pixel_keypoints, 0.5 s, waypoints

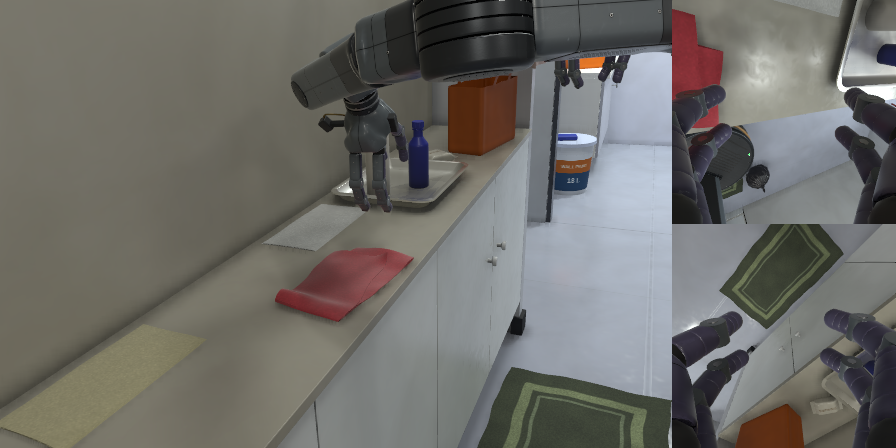R 559 -322 1280, 7 93 36, -95 17 -26, 79, tips 22 -49 176, 22 49 176, -22 49 176, -22 -49 176. L 94 -89 1138, 26 65 71, 30 -76 58, 116, tips 22 68 176, 22 -67 177, -22 -67 176, -22 67 177. Camera 1320, -7 -93 -36

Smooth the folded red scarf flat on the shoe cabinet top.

R757193500772276501732283499t500500500i500501500m500501500r500499500 L538369497541413505544484478t500506499i500494500m500494500r500507500
